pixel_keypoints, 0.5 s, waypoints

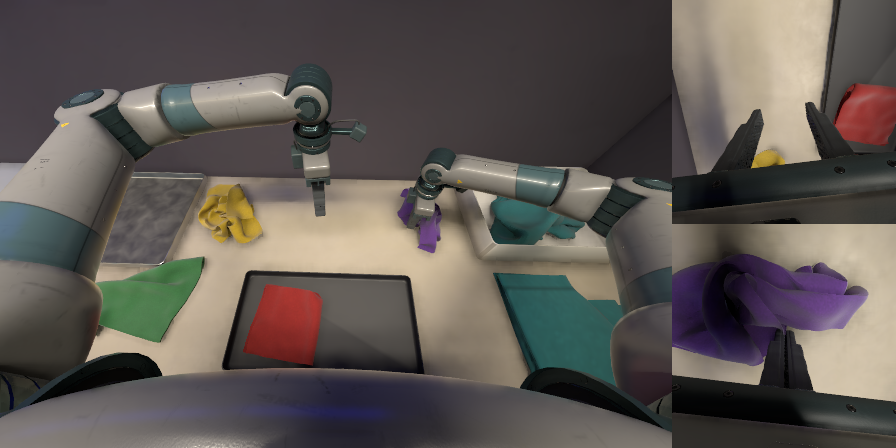R 252 1 803, 0 54 84, -23 82 -53, 2. L -43 -59 596, 0 56 83, 14 82 -56, 60. Base. Camera 676, 0 -57 -82

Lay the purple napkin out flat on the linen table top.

R587450451576482459575494450 L478408500 B500500500
